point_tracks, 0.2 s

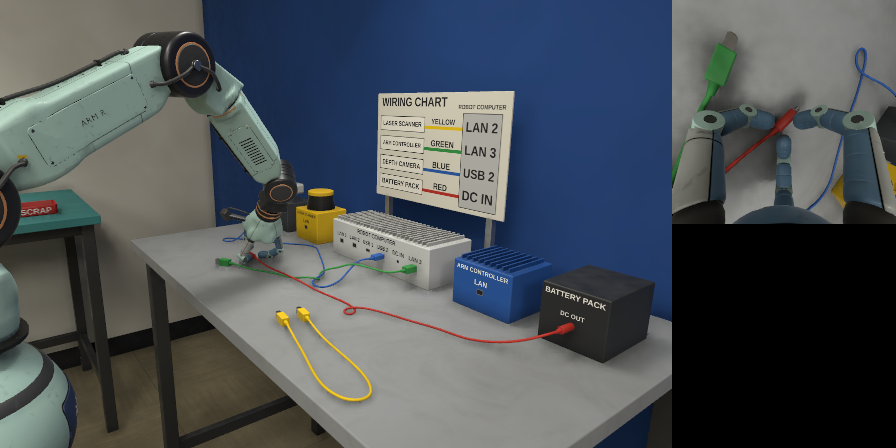R -208 77 1241, -34 67 66, 46 -49 74, 24, tips 0 -20 132, 17 10 132, -17 10 132. Base. Camera 381, 0 -97 -24
0: (263.4, 221.2, 1.162)
1: (246.3, 258.4, 1.225)
2: (256.7, 249.0, 1.258)
3: (0.000, -0.020, 0.132)
4: (0.017, 0.010, 0.132)
5: (-0.017, 0.010, 0.132)
base: (0.000, 0.000, 0.000)

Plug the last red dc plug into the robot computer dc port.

0: (263.4, 222.0, 1.164)
1: (247.5, 258.0, 1.230)
2: (255.7, 250.6, 1.256)
3: (0.000, -0.015, 0.132)
4: (0.013, 0.008, 0.132)
5: (-0.013, 0.008, 0.132)
